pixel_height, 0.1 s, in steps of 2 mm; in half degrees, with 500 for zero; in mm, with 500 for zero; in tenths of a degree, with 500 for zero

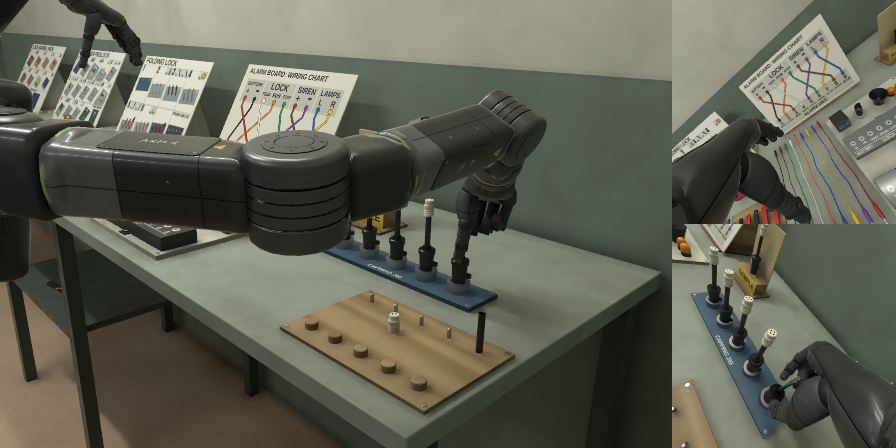R 181 321 834, -17 98 1, 27 3 96, 18, tips 15 24 124, 15 70 125, 7 43 74, -10 40 66, -21 39 59. L -467 93 1320, 0 100 0, -74 0 -68, 96, tips 15 12 123, 21 -106 124, 4 -106 125, -13 -107 122, -28 -104 102. Base. Camera 1197, 0 32 95, 100 0 0

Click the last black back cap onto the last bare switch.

R460247438500500500485t500511500i500489500m500500500r500500500l500500500 L110060552 B500500500
